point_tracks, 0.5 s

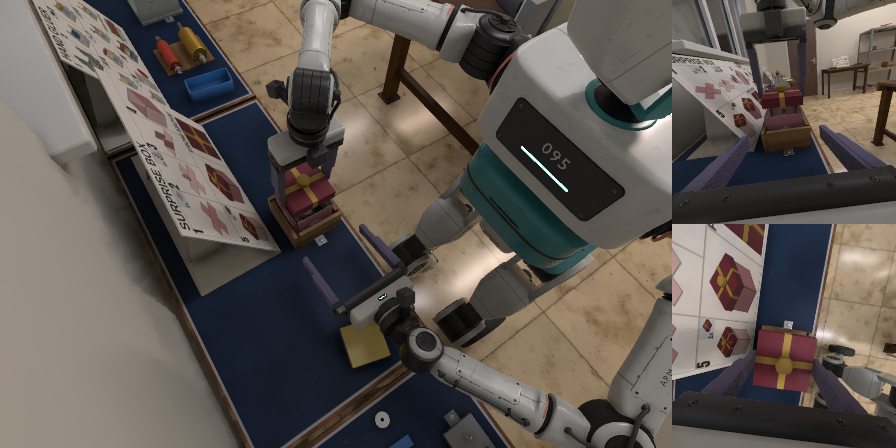R -68 -83 784, -12 42 90, 83 -46 33, 98. L 2 48 783, -55 -65 52, 83 -48 29, 128. Camera 806, 5 -44 -89
0: (305.2, 147.9, 0.676)
1: (277.4, 195.1, 0.765)
2: (326.1, 171.1, 0.803)
10: (370.9, 289.3, 0.720)
11: (364.9, 229.0, 0.804)
12: (305.3, 264.5, 0.762)

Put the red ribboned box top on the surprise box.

0: (309.5, 157.6, 0.686)
1: (282.0, 202.6, 0.775)
2: (328.0, 179.6, 0.812)
10: (370.9, 289.3, 0.720)
11: (364.9, 229.0, 0.804)
12: (305.4, 264.5, 0.762)
